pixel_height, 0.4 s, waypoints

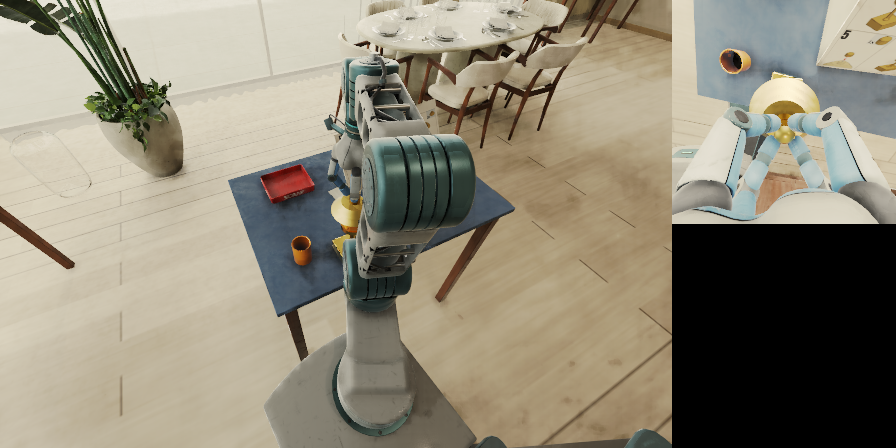R 46 476 506, 0 100 0, 100 0 -9, 21, tips 0 -19 157, 20 0 157, 0 21 158, -20 0 157. Base. Camera 743, 0 77 64, 100 0 0

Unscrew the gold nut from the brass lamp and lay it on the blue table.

R354189267500415500484t500515493i478500488m500476487r522500488 B500500500
